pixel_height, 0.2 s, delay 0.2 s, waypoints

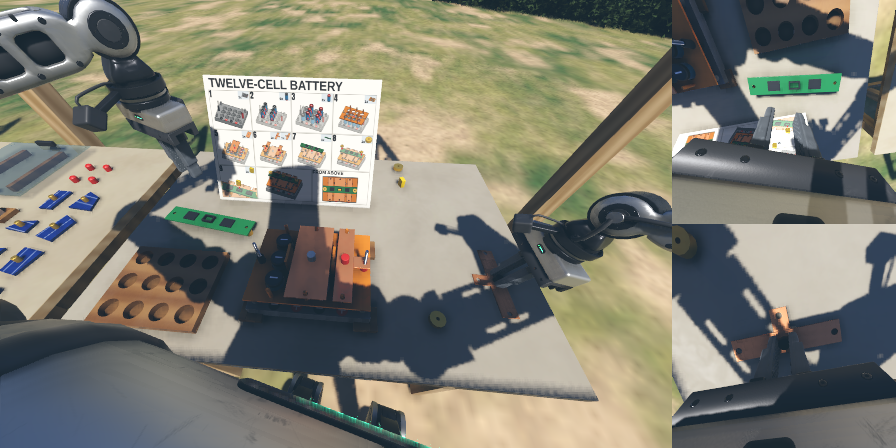R 342 428 211, -27 96 3, 8 0 100, 15. L -288 266 363, 0 100 0, -87 0 49, 27. Base. Head 16 50. Camera 447, 0 77 64, 100 0 0

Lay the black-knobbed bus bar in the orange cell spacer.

R509264069500499500492 L187166182 B500500500 E500499
